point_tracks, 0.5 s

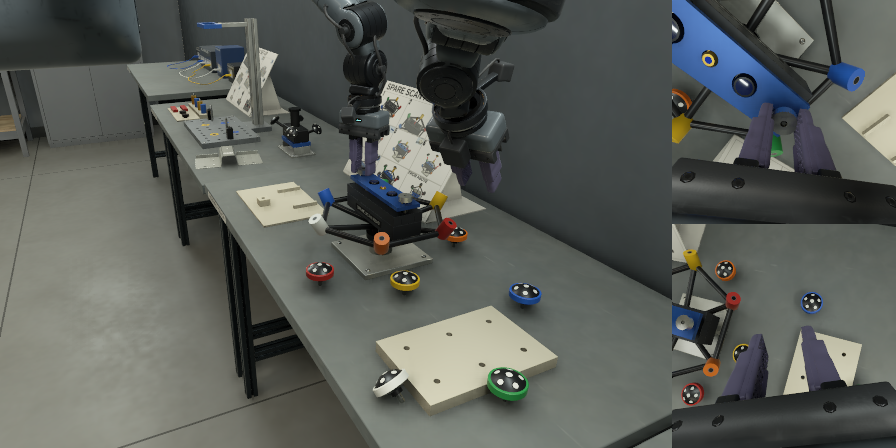R 213 -70 766, 38 55 74, 76 27 -59, 36. L 59 -121 1098, 0 91 42, -83 -24 51, 24. Base. Camera 531, 0 -90 -43
0: (462.2, 119.9, 0.677)
1: (460.7, 172.3, 0.783)
2: (495.4, 180.5, 0.750)
10: (363.4, 110.6, 1.047)
11: (353.6, 164.7, 1.110)
12: (371.2, 168.4, 1.087)
base: (0.000, 0.000, 0.000)

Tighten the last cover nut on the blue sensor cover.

0: (462.0, 120.0, 0.677)
1: (460.4, 172.4, 0.783)
2: (495.1, 180.6, 0.750)
10: (363.4, 110.1, 1.047)
11: (351.2, 163.7, 1.113)
12: (373.8, 168.5, 1.083)
